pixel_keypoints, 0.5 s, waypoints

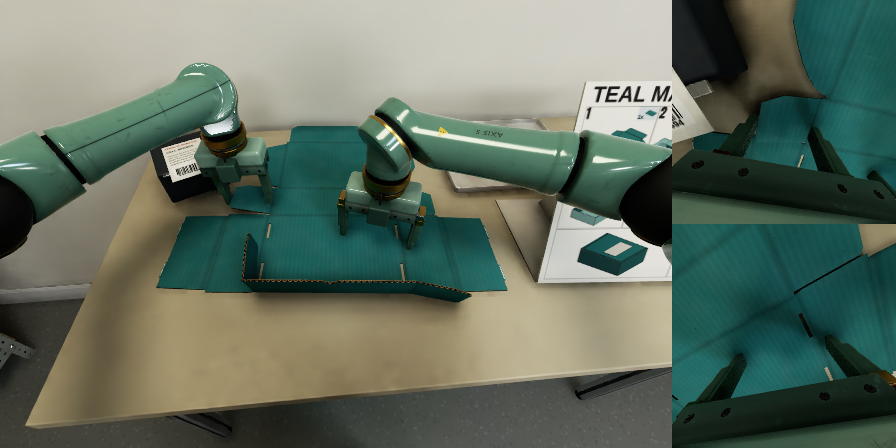R 73 19 559, 0 64 77, 96 20 -17, 110. L -171 -54 609, 6 64 77, 100 -4 -5, 70. Base. Head 0 50. Camera 455, 0 -64 -77

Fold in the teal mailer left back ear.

R547449518504509515576531514 L396380500437454500392457500 B500500500
